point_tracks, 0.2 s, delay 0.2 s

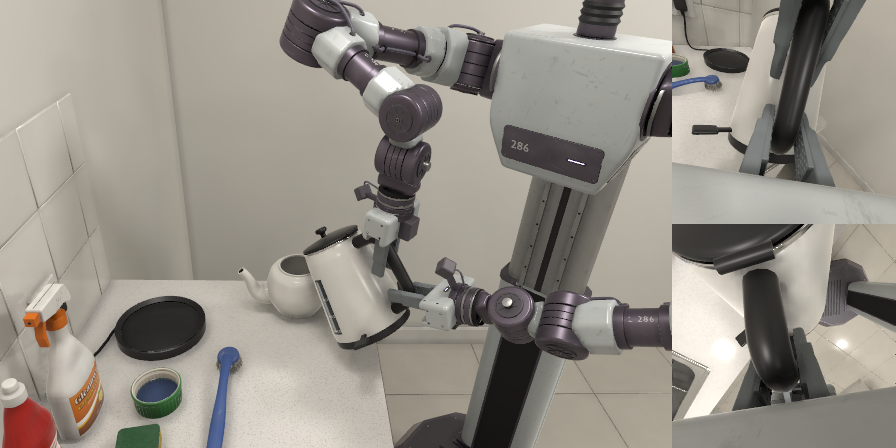R 85 87 925, -10 85 52, 60 -37 71, 24. L 105 121 929, -77 -9 64, 62 -38 69, 23. Camera 740, 5 -87 -49
0: (391.5, 214.3, 0.863)
1: (374.9, 275.7, 0.910)
2: (387.6, 265.4, 0.941)
10: (451.4, 301.2, 0.853)
11: (398.1, 283.6, 0.944)
12: (385.6, 294.5, 0.915)

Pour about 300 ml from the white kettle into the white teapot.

0: (398.6, 225.3, 0.854)
1: (379.7, 281.0, 0.913)
2: (385.5, 276.2, 0.928)
10: (451.6, 315.9, 0.856)
11: (394.7, 295.6, 0.936)
12: (388.8, 300.9, 0.922)
